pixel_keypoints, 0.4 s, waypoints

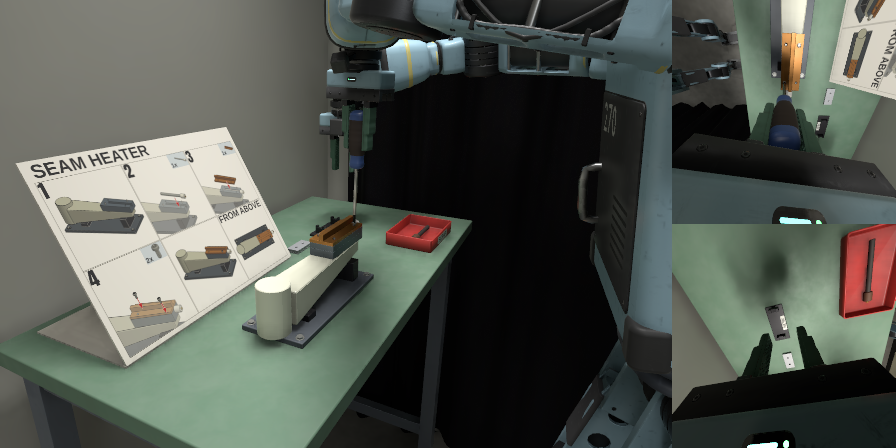R 19 -140 1099, -1 95 32, 88 16 -44, 36. L 39 -144 808, -2 94 33, -78 -22 58, 29. Base. Camera 1239, 1 -94 -33

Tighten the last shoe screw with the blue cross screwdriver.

R508336500 L523274499518379493524381507 B500500500
